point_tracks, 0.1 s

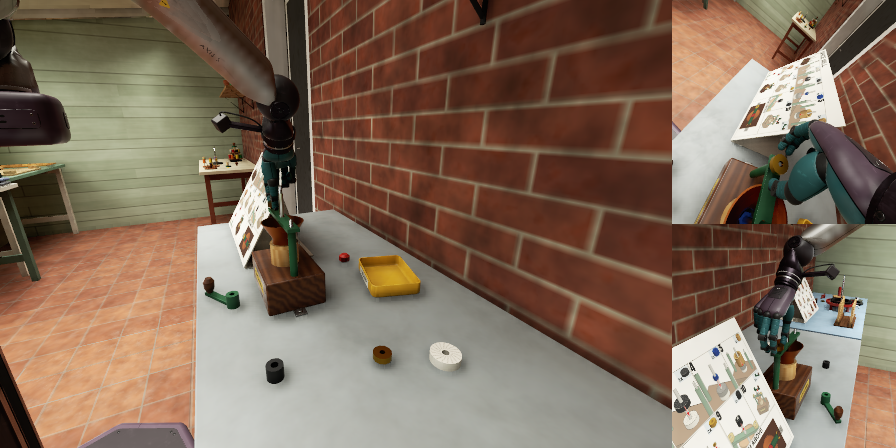R -141 -53 689, 2 95 30, -25 -29 93, 43, tips 15 18 125, 23 76 125, 6 76 125, -10 41 66, -21 39 60. Base. Camera 348, -2 -95 -31
0: (269.1, 145.9, 0.653)
1: (274.3, 203.0, 0.659)
2: (272.7, 197.0, 0.718)
3: (0.015, 0.018, 0.125)
4: (0.023, 0.076, 0.125)
5: (0.006, 0.076, 0.125)
6: (-0.010, 0.041, 0.066)
7: (-0.021, 0.039, 0.060)
base: (0.000, 0.000, 0.000)

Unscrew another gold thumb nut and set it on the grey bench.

0: (268.5, 145.9, 0.652)
1: (265.0, 203.0, 0.661)
2: (280.0, 196.8, 0.717)
4: (0.024, 0.076, 0.125)
7: (-0.021, 0.039, 0.059)
